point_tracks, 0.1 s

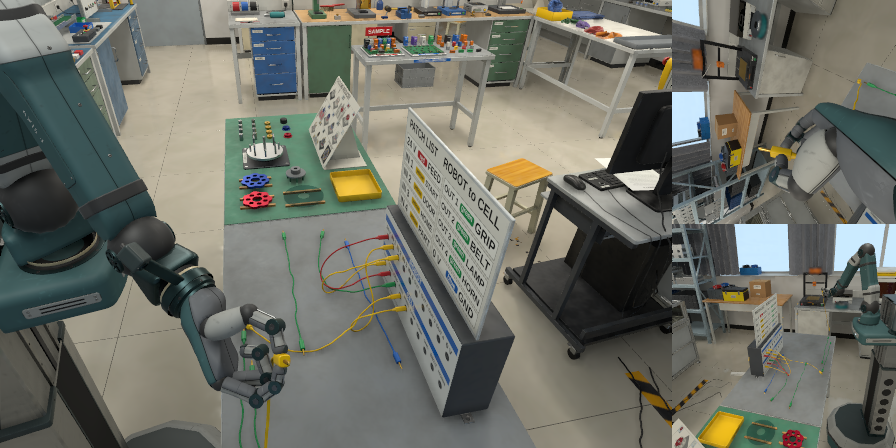R -48 144 454, 96 2 -29, -3 100 -4, 2, tips 17 34 106, 18 57 108, 6 45 62. Base. Camera 889, 1 -81 -58
0: (190.5, 348.4, 0.488)
1: (289.5, 349.2, 0.454)
2: (288.8, 370.5, 0.454)
3: (0.017, 0.034, 0.106)
4: (0.018, 0.057, 0.108)
5: (0.006, 0.045, 0.062)
base: (0.000, 0.000, 0.000)

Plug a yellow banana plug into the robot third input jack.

0: (191.2, 347.7, 0.489)
1: (290.0, 349.6, 0.455)
2: (289.4, 368.8, 0.454)
3: (0.017, 0.039, 0.104)
4: (0.019, 0.052, 0.105)
base: (-0.009, 0.000, -0.043)
